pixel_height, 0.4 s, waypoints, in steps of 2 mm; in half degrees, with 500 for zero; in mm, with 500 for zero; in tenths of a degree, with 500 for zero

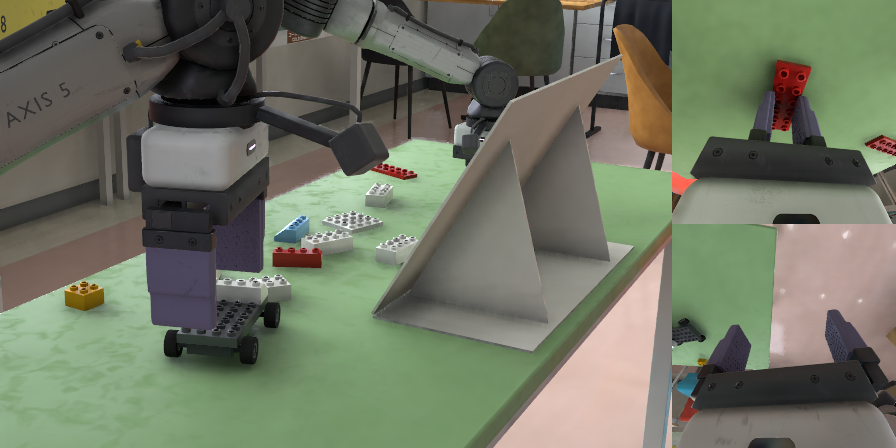R -76 229 632, 0 100 0, -20 0 -98, 94. L 245 432 1623, 0 100 0, -84 0 55, 25. Base. Camera 1151, 0 29 96, 100 -2 0

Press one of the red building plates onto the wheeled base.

R210277461 L484182365500500500490 B500500500
